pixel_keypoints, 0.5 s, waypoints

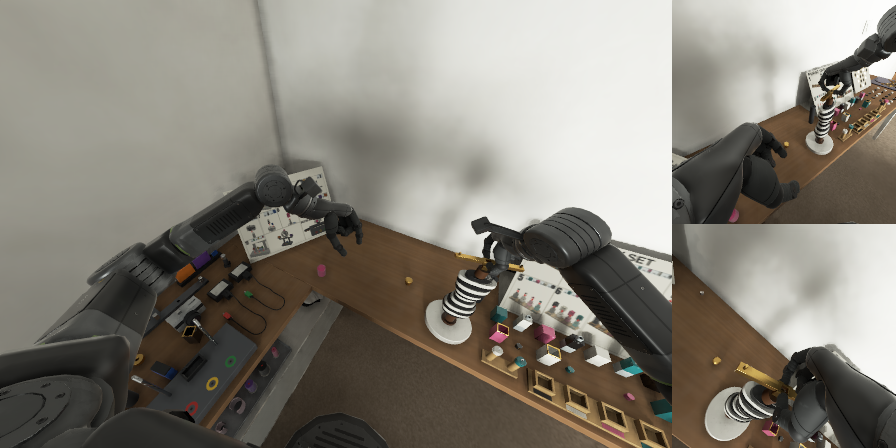R 367 98 540, 0 75 66, 38 -61 69, 4, tips 17 33 107, 21 59 108, 6 45 63, -10 43 56, -22 42 51. L 35 49 531, 38 89 26, -72 46 -52, 23, tips 15 -21 125, 15 -73 126, 6 -43 74, -10 -40 66, -21 -39 60. Base. Head 15 42. Camera 1496, 0 -75 -66

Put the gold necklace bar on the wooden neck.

R675508510649565513648557504t501510496i500489492m500500500r500499500l501499501 L494460500506537496521522503t500500500i500501500m500500500r500500500l500500500 E501500
